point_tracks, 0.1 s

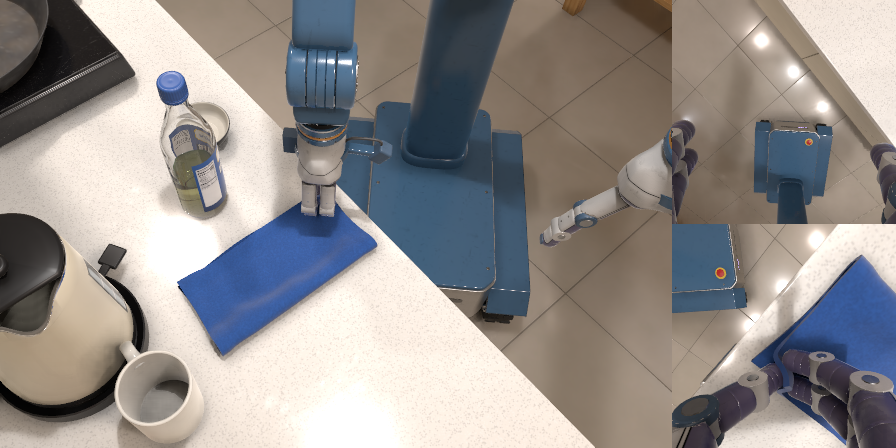R -19 -37 875, -2 50 86, -11 86 -50, 0, tips 0 -7 144, 12 7 145, -12 9 146. L 296 18 665, -2 50 86, -100 -8 3, 126, tips 0 75 145, 12 -74 147, -12 -74 147. Camera 765, 2 -50 -86
0: (321.0, 140.9, 0.771)
1: (321.6, 189.6, 0.880)
2: (319.8, 202.1, 0.870)
3: (0.000, -0.007, 0.144)
4: (0.012, 0.007, 0.145)
5: (-0.012, 0.009, 0.146)
10: (681.3, 173.1, 0.562)
11: (553.4, 234.7, 0.667)
12: (697.8, 245.9, 0.663)
13: (0.000, 0.075, 0.145)
14: (0.012, -0.074, 0.147)
15: (-0.012, -0.074, 0.147)

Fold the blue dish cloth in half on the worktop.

0: (321.2, 138.7, 0.773)
1: (323.6, 174.9, 0.892)
2: (318.2, 213.3, 0.861)
3: (0.000, -0.032, 0.145)
4: (0.012, 0.031, 0.147)
5: (-0.012, 0.030, 0.147)
10: (681.3, 172.8, 0.562)
11: (553.4, 234.4, 0.667)
12: (697.8, 245.7, 0.664)
